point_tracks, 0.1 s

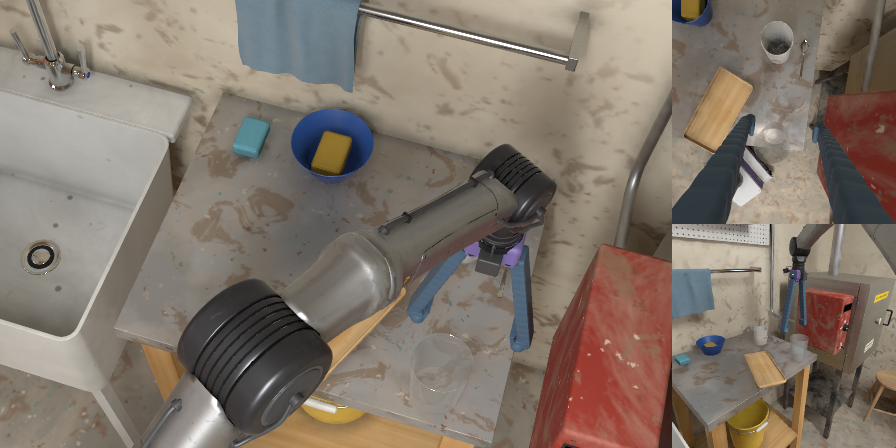R 217 158 1599, -1 50 87, 95 26 -14, 142. Camera 1634, 1 -50 -87
0: (478.8, 288.1, 1.495)
1: (420.7, 306.8, 1.610)
2: (517.6, 334.5, 1.587)

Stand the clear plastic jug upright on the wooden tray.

0: (478.8, 288.0, 1.495)
1: (420.7, 306.7, 1.610)
2: (517.6, 334.4, 1.587)
